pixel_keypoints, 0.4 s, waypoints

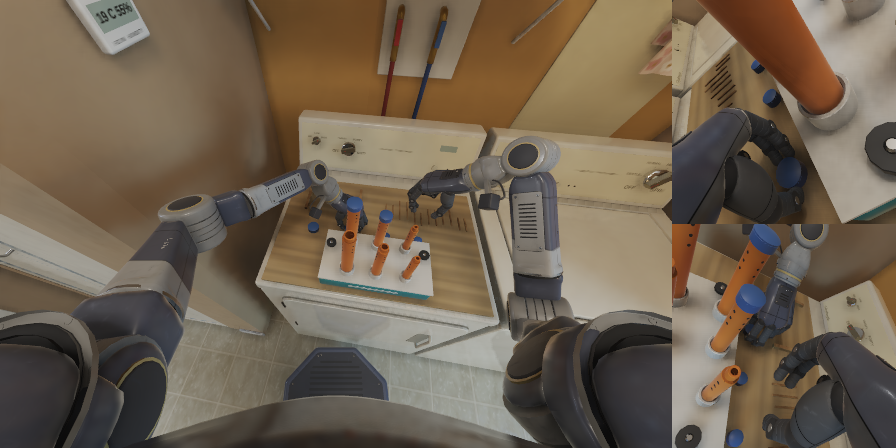R 232 -36 584, 0 58 82, -85 -44 31, 36, tips 15 21 124, 23 72 126, 6 72 126, -10 40 64, -22 40 57. L 46 11 753, 0 57 82, -99 -14 10, 31, tips 15 -25 124, 23 -70 125, 6 -70 125, -10 -40 66, -21 -39 59. Base. Head 0 55. Camera 1564, 0 -57 -82

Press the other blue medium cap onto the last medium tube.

R603463654596507637580499625t500500500i500500500m500500499r500500501l500500501 L515468494508502494517504497t500494499i500506500m500505500r500501499l499500500 B500500500 E499500
